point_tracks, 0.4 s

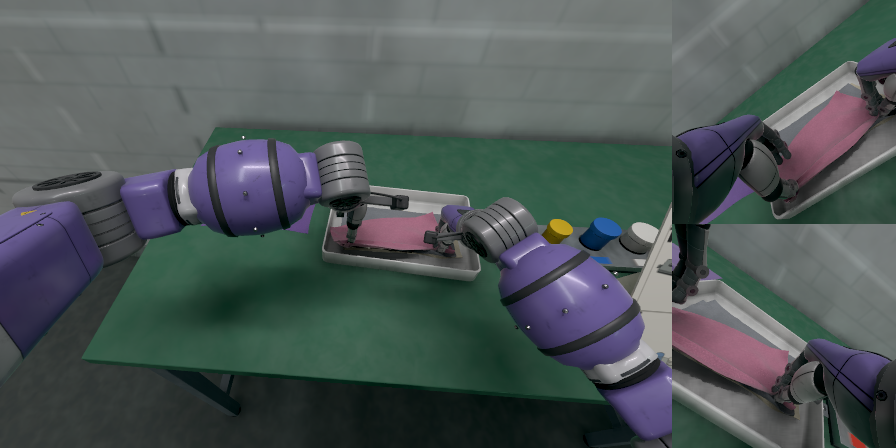R 219 44 628, 0 61 79, 15 -78 61, 0, tips 15 42 125, 25 49 125, 6 51 126, -10 40 62. L 34 8 597, -1 72 70, -15 69 -71, 30, tips 15 -24 124, 24 -69 126, 6 -69 126, -10 -40 66. Base. Head 12 50. Camera 540, 0 -64 -77
0: (459.7, 206.3, 0.533)
1: (441.3, 248.5, 0.621)
2: (440.7, 240.5, 0.634)
3: (0.015, 0.042, 0.125)
4: (0.025, 0.049, 0.125)
5: (0.006, 0.051, 0.126)
6: (-0.010, 0.040, 0.062)
10: (355.8, 176.7, 0.513)
11: (350.7, 236.2, 0.579)
12: (353.4, 218.4, 0.614)
13: (0.015, -0.024, 0.124)
14: (0.024, -0.069, 0.126)
15: (0.006, -0.069, 0.126)
16: (-0.010, -0.040, 0.066)
base: (0.000, 0.000, 0.000)
head: (0.209, 0.874)

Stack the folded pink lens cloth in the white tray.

0: (461.0, 202.6, 0.527)
1: (442.2, 245.8, 0.616)
2: (441.6, 237.8, 0.628)
3: (0.022, 0.091, 0.095)
4: (0.015, 0.026, 0.112)
5: (0.003, 0.026, 0.110)
6: (-0.010, 0.040, 0.058)
10: (356.7, 173.4, 0.517)
11: (351.5, 232.8, 0.583)
12: (354.2, 215.4, 0.619)
14: (0.024, -0.069, 0.125)
15: (0.006, -0.070, 0.126)
16: (-0.010, -0.040, 0.065)
